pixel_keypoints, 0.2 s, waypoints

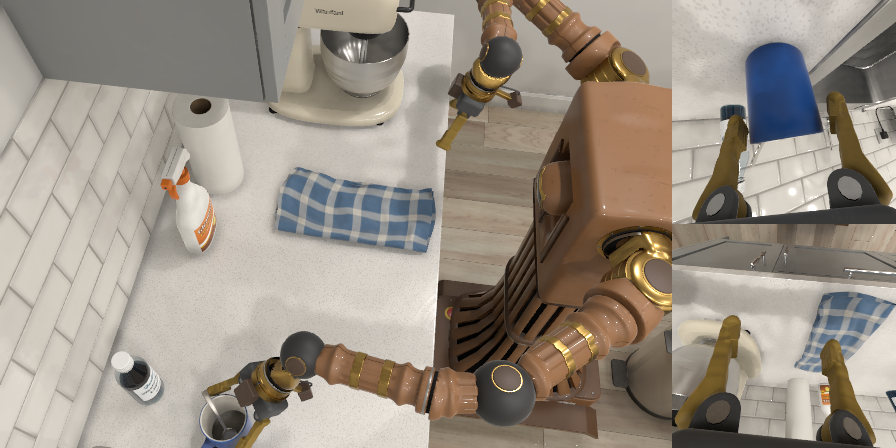R 240 -209 1245, -26 42 87, -33 81 -49, 100. L -184 333 1015, -64 63 45, 45 78 -44, 98. Camera 1118, 0 -51 -86

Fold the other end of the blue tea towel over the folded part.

R642291500621314500608376500 L432737501404839501378744501
